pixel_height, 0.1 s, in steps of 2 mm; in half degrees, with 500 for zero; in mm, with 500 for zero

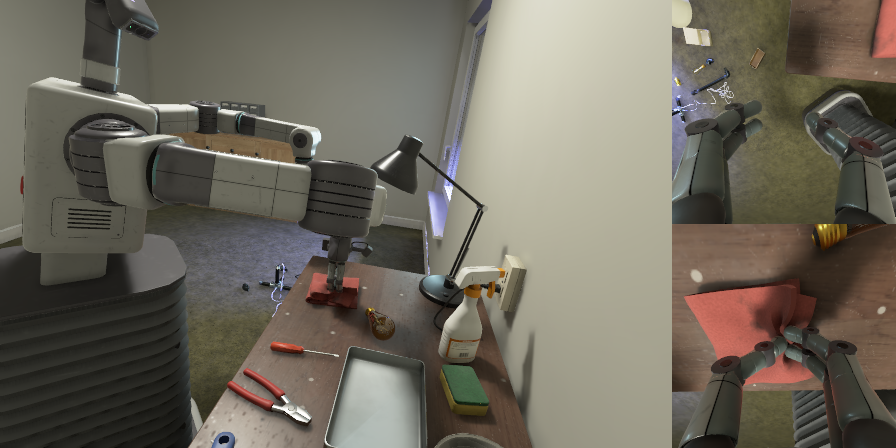R 46 489 839, 1 100 0, -17 0 -98, 0, tips 0 -5 142, 12 8 145, -12 8 145. L -70 384 1129, 7 100 -2, -17 -1 -99, 49, tips 0 34 145, 12 -32 147, -12 -32 147. Camera 1297, 3 35 94, 100 -9 0

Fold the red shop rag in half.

R335285404500500500501t500507495i500493496m500493496 L303210457500500500499t500500500i500500500m500500500
